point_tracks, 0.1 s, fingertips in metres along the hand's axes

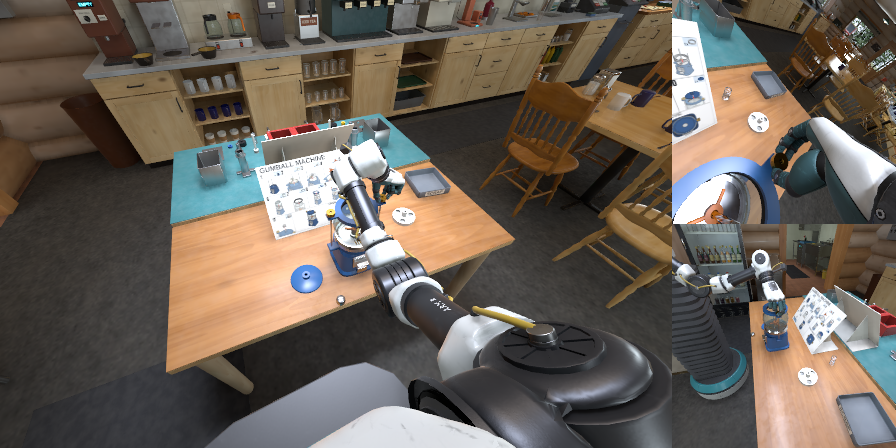R 148 -87 814, 0 67 74, 76 -49 44, 18, tips 15 30 124, 24 64 125, 6 62 124, -10 40 58, -21 40 53. Base. Head -25 48. Camera 839, 0 -67 -74
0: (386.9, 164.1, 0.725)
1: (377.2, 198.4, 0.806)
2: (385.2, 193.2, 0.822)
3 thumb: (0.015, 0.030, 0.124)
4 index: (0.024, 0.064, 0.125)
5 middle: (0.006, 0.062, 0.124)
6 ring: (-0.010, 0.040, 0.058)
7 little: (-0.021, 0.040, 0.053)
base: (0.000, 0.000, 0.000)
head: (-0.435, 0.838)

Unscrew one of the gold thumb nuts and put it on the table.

0: (387.1, 164.3, 0.726)
1: (380.7, 198.3, 0.807)
2: (382.2, 193.6, 0.822)
3 thumb: (0.017, 0.048, 0.119)
4 index: (0.023, 0.056, 0.123)
5 middle: (0.006, 0.056, 0.122)
6 ring: (-0.010, 0.041, 0.057)
7 little: (-0.021, 0.041, 0.052)
head: (-0.432, 0.839)
